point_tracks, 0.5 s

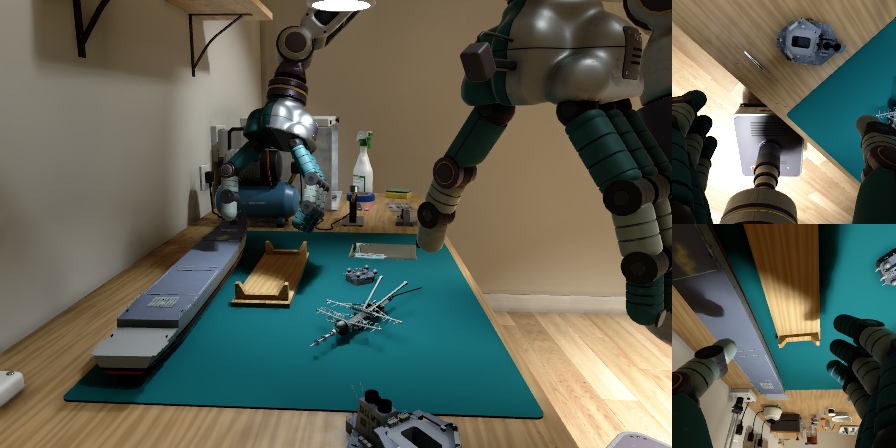R -140 -22 1039, -15 98 -8, 97 13 -22, 134, tips 0 -83 232, 37 79 234, 0 79 234, -37 79 234. L 190 28 502, 0 97 22, -67 -17 73, 202, tips 0 120 232, 37 -117 234, 0 -117 234, -37 -117 234. Camera 370, 1 -97 -23
0: (276.1, 154.9, 1.048)
1: (231.8, 207.3, 1.055)
2: (302.4, 217.0, 1.022)
3: (0.000, -0.083, 0.232)
4: (0.037, 0.079, 0.234)
5: (0.000, 0.079, 0.234)
6: (-0.037, 0.079, 0.234)
10: (539.1, 127.8, 0.475)
11: (436.6, 231.0, 0.583)
12: (653.5, 279.5, 0.421)
13: (0.000, 0.120, 0.232)
14: (0.037, -0.117, 0.234)
15: (0.000, -0.117, 0.234)
16: (-0.037, -0.117, 0.234)

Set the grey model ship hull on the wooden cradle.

0: (224.9, 155.2, 1.034)
1: (177.7, 207.9, 1.031)
2: (254.0, 219.0, 1.029)
3: (0.000, -0.084, 0.232)
4: (0.037, 0.081, 0.234)
5: (0.000, 0.081, 0.234)
6: (-0.037, 0.081, 0.234)
10: (538.9, 127.8, 0.475)
11: (436.4, 230.9, 0.582)
12: (653.3, 279.6, 0.422)
